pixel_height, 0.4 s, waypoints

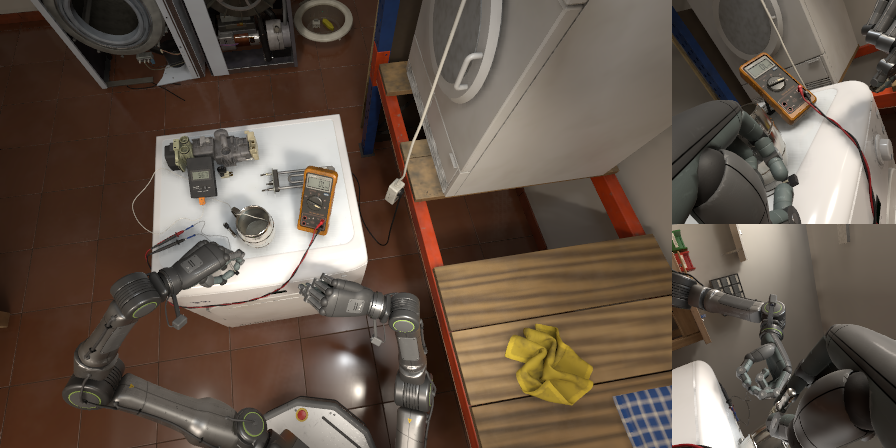R -66 899 196, -74 43 51, -62 -73 -29, 0, tips 19 46 148, 19 67 149, 8 54 75, -12 51 67, -26 49 60. L -253 913 245, 32 94 14, -62 32 -71, 0, tips 21 -45 127, 22 -67 129, 8 -53 77, -12 -50 69, -26 -49 62. Camera 965, 1 93 38, 100 -1 0

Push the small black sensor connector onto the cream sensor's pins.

R306287066500500500501t504528488i506470486m500500500r500500500l500500500 L275273055509490466501t500497498i500503499m500500500r500500500l500500500
